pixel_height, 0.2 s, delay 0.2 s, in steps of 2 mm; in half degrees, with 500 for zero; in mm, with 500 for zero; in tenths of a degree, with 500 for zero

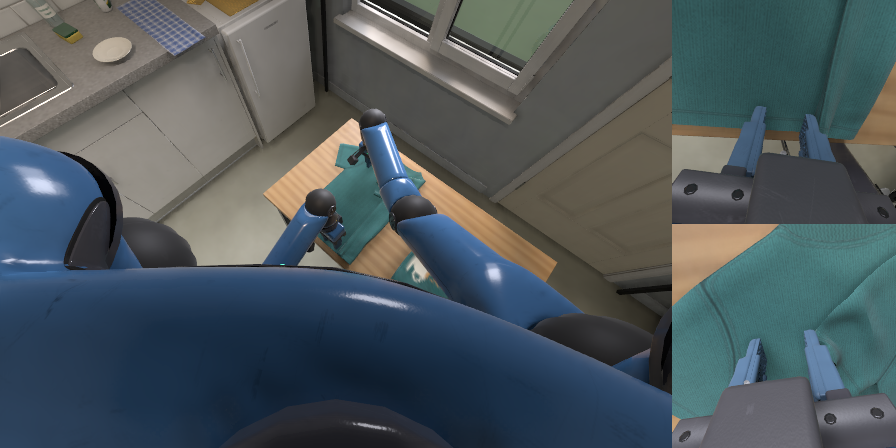R 145 753 522, 18 98 3, 72 -12 -68, 40. L -11 752 237, 12 99 -11, 72 -16 -67, 36. Base. Camera 1620, 0 93 36, 100 0 0

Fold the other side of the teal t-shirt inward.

R372163437506500506500 L328235437509500505500
